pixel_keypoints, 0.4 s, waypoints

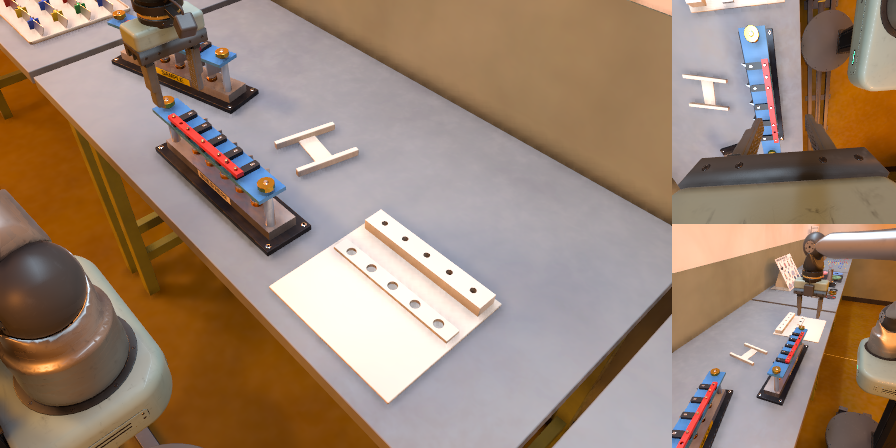R -248 -210 925, 0 69 72, -75 48 -46, 60. Camera 782, -1 -70 -72

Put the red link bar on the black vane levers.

done
